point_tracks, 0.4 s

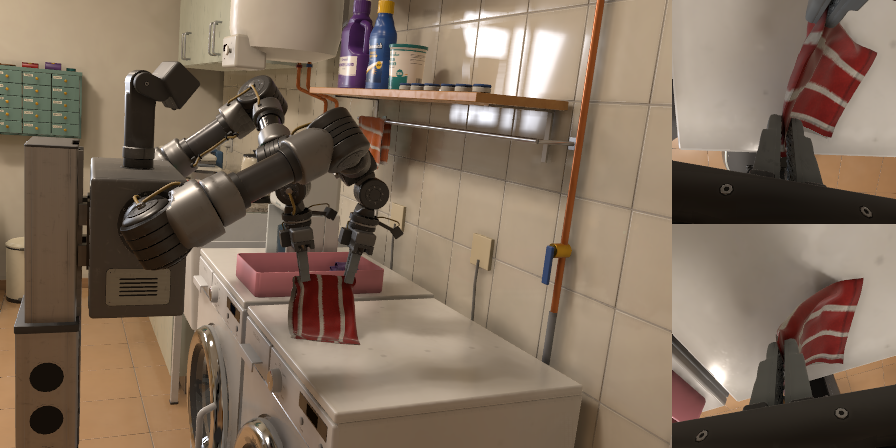R 30 126 1552, -25 96 15, 22 21 -95, 4. L -73 119 1536, 11 97 22, 22 19 -96, 8. Base. Camera 1375, 8 -98 -18
0: (360.5, 227.8, 1.534)
1: (346.5, 275.0, 1.564)
2: (348.9, 277.9, 1.541)
10: (297.2, 224.3, 1.510)
11: (304.6, 275.7, 1.523)
12: (302.5, 272.6, 1.549)
base: (0.000, 0.000, 0.000)

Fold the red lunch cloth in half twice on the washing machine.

0: (356.4, 224.0, 1.566)
1: (342.3, 270.7, 1.590)
2: (345.0, 273.0, 1.572)
10: (294.7, 221.7, 1.528)
11: (301.8, 272.2, 1.544)
12: (298.9, 269.3, 1.568)
